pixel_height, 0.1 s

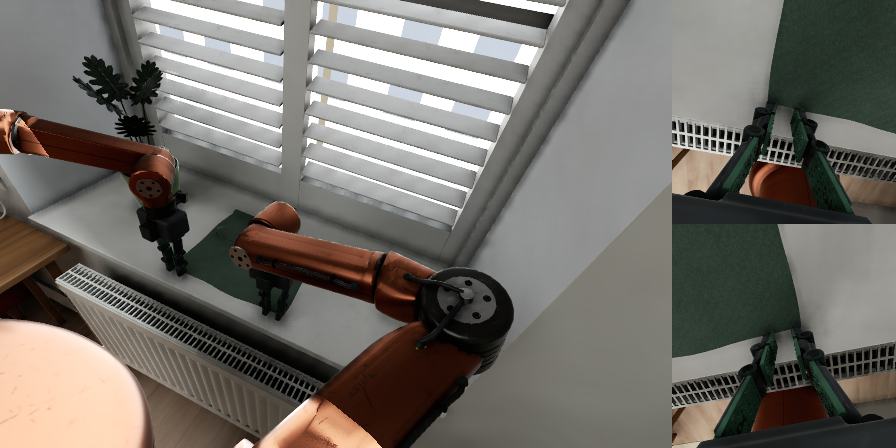R -67 668 437, -2 100 -3, 94 1 -33, 22. L -337 668 546, -1 100 -3, 91 -1 -42, 22. Camera 693, 9 65 76, 99 -13 0

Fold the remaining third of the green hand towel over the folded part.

R272308024500500499500 L175265024
